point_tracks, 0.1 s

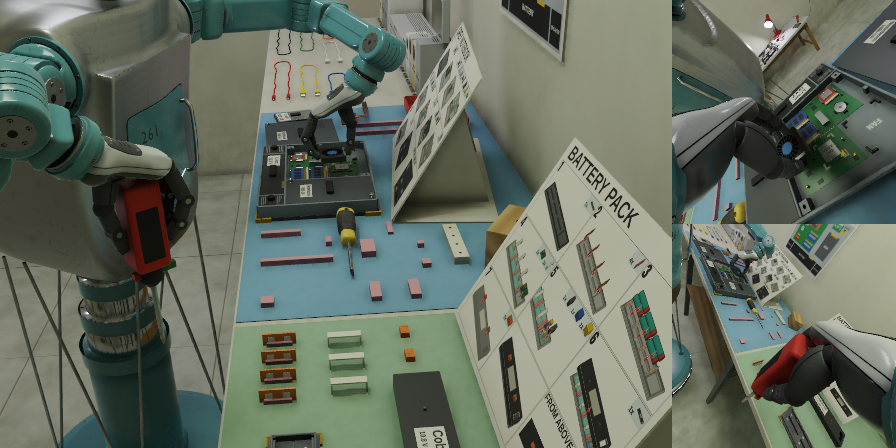R -210 7 862, 6 81 58, 79 -39 47, 35, tips 14 13 124, 21 63 126, 3 64 125. L -7 -147 1513, 6 90 43, 100 -8 3, 45, tips 15 -17 124, 21 -77 125, 4 -77 125. Base. Camera 624, -5 -89 -45
0: (126.1, 136.1, 0.792)
1: (126.8, 239.0, 0.849)
2: (171.1, 219.5, 0.875)
3: (0.014, 0.013, 0.124)
4: (0.021, 0.063, 0.126)
5: (0.003, 0.064, 0.125)
10: (327.6, 89.9, 1.461)
11: (347.4, 147.6, 1.514)
12: (315.0, 150.0, 1.512)
13: (0.015, -0.017, 0.124)
14: (0.021, -0.077, 0.125)
15: (0.004, -0.077, 0.125)
base: (0.000, 0.000, 0.000)

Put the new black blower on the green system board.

0: (125.9, 134.8, 0.792)
1: (132.6, 235.2, 0.852)
2: (164.9, 221.1, 0.871)
3: (0.018, 0.057, 0.110)
4: (0.020, 0.036, 0.113)
5: (0.004, 0.048, 0.118)
10: (331.2, 81.0, 1.511)
11: (346.9, 137.4, 1.563)
12: (322.6, 139.2, 1.562)
13: (0.016, -0.036, 0.121)
14: (0.020, -0.065, 0.123)
15: (0.004, -0.069, 0.124)
